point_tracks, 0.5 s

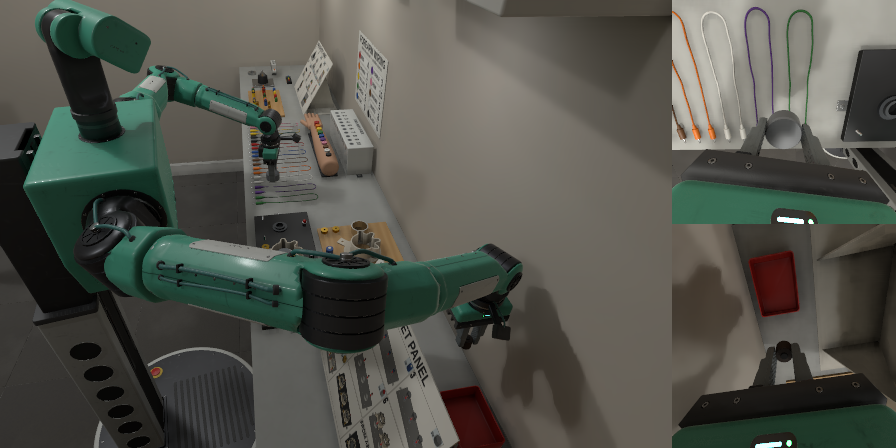R 278 242 866, -3 78 63, -98 10 -18, 22. L -234 -185 1527, -3 78 62, 0 62 -78, 49. Base. Camera 900, 3 -78 -62
0: (481.3, 300.1, 0.791)
1: (475.8, 336.1, 0.870)
2: (457.4, 339.1, 0.862)
10: (270.1, 144.3, 1.452)
11: (271.1, 178.3, 1.500)
12: (273.2, 168.5, 1.554)
base: (0.000, 0.000, 0.000)

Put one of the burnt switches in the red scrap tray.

0: (492.1, 340.0, 0.772)
1: (480.7, 374.0, 0.849)
2: (471.7, 375.7, 0.845)
10: (270.1, 144.3, 1.451)
11: (271.2, 177.6, 1.503)
12: (273.1, 169.2, 1.549)
